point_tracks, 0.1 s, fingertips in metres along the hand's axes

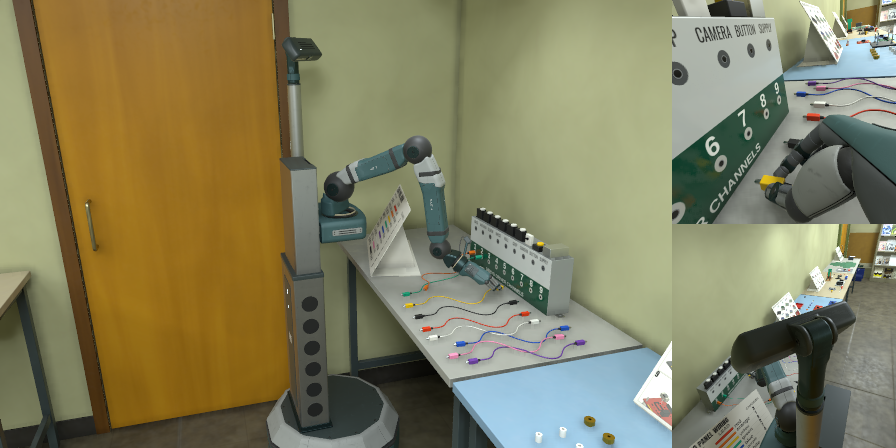R 563 219 1877, 74 53 41, 29 31 -91, 0, tips 16 39 122, 16 59 124, 7 45 63. Base. Camera 812, -3 -95 -30
0: (474.3, 268.8, 1.828)
1: (494.5, 284.6, 1.886)
2: (497.7, 287.0, 1.868)
3 thumb: (0.016, 0.039, 0.122)
4 index: (0.016, 0.059, 0.124)
5 middle: (0.007, 0.045, 0.063)
base: (0.000, 0.000, 0.000)

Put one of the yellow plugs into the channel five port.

0: (470.3, 263.1, 1.835)
1: (490.1, 278.1, 1.897)
2: (493.0, 280.9, 1.880)
3 thumb: (0.017, 0.050, 0.118)
4 index: (0.018, 0.046, 0.119)
5 middle: (0.007, 0.045, 0.061)
